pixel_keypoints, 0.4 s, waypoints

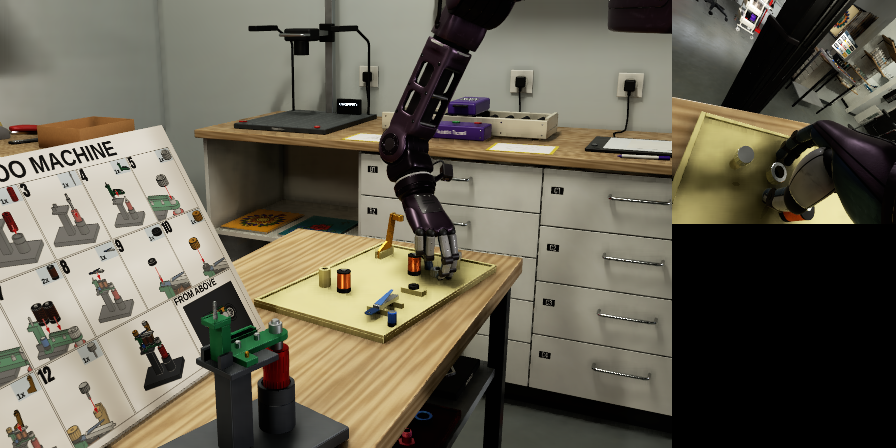R 157 68 1169, 0 96 27, 37 25 -90, 35, tips 12 16 105, 20 63 105, 5 63 105, -8 34 55, -18 33 50. Base. Camera 402, 0 -96 -27

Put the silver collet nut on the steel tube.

R601452500592558494605569506t500509500i500491500m500492500r500500500l500500500 B500500500
